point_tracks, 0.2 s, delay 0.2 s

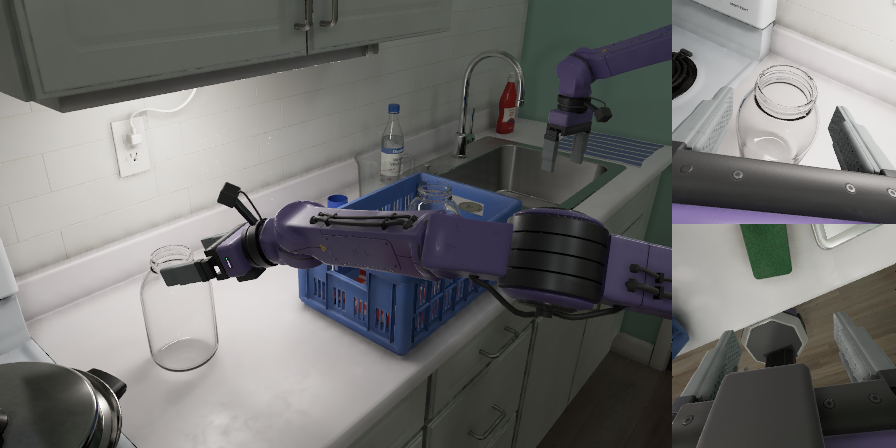R 525 -145 1295, 0 90 43, 84 -24 49, 94. L -222 55 861, -86 20 48, 37 -40 84, 94. Camera 620, 0 -90 -43
0: (571.0, 109.4, 1.243)
1: (545.6, 165.2, 1.267)
2: (577.0, 156.1, 1.323)
10: (252.2, 244.9, 0.804)
11: (211.6, 242.9, 0.909)
12: (167.9, 276.7, 0.813)

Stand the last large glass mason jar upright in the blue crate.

0: (571.1, 109.3, 1.243)
1: (545.7, 165.2, 1.267)
2: (577.1, 156.1, 1.323)
10: (225.5, 243.2, 0.823)
11: (188.5, 241.3, 0.928)
12: (143.4, 274.2, 0.832)
